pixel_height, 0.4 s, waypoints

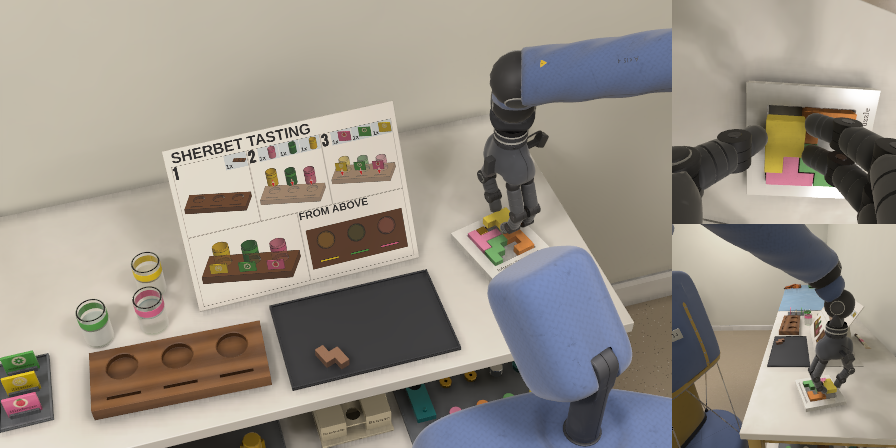R 247 1330 1335, 1 100 -1, 48 -1 -87, 31, tips 0 -26 176, 15 27 178, -15 27 178. Base. Camera 1389, -4 71 70, 100 5 0

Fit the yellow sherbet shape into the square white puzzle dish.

R504211057500500500486t500507498i500494498m500495499 B500500500
